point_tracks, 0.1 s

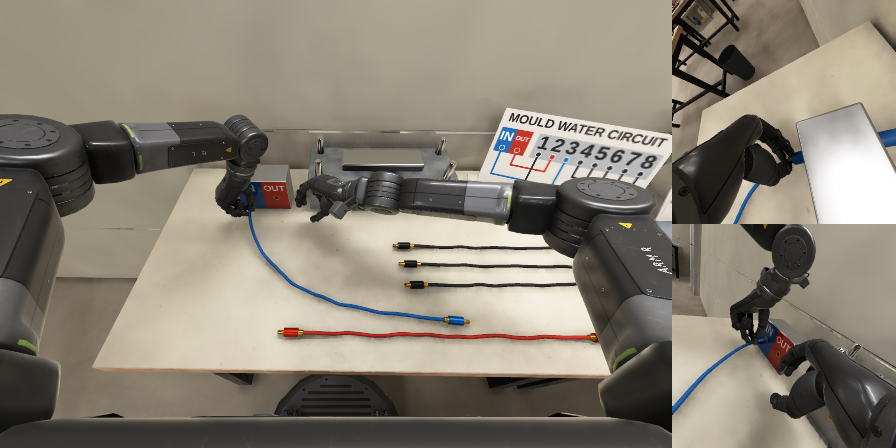R -69 -35 658, -47 51 72, -60 -78 17, 34, tips 14 23 125, 24 71 125, 6 72 125, -10 40 66, -21 39 60. L -238 -42 708, 24 53 81, 92 -39 -2, 3, tips 11 -37 124, 23 -54 125, 6 -56 127, -10 -41 63, -22 -40 57. Base. Head 0 52. Camera 590, 0 -61 -79
0: (328.9, 178.4, 0.572)
1: (313.6, 217.4, 0.654)
2: (301.1, 200.7, 0.663)
3: (0.014, 0.023, 0.125)
4: (0.024, 0.071, 0.125)
5: (0.006, 0.072, 0.125)
6: (-0.010, 0.040, 0.066)
7: (-0.021, 0.039, 0.060)
10: (219.3, 177.1, 0.610)
11: (250.1, 205.4, 0.708)
12: (242.1, 208.8, 0.708)
13: (0.011, -0.037, 0.124)
14: (0.023, -0.054, 0.125)
15: (0.006, -0.056, 0.127)
16: (-0.010, -0.041, 0.063)
17: (-0.022, -0.040, 0.057)
base: (0.000, 0.000, 0.000)
head: (-0.001, 0.909)

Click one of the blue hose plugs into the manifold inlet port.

0: (328.9, 178.2, 0.573)
1: (313.6, 217.2, 0.654)
2: (301.2, 200.6, 0.664)
3: (0.015, 0.023, 0.125)
4: (0.024, 0.072, 0.126)
5: (0.006, 0.071, 0.126)
10: (219.6, 174.5, 0.613)
11: (249.9, 202.6, 0.712)
12: (243.1, 205.5, 0.712)
13: (0.016, -0.051, 0.120)
14: (0.022, -0.048, 0.123)
15: (0.006, -0.047, 0.122)
16: (-0.010, -0.041, 0.062)
17: (-0.021, -0.039, 0.057)
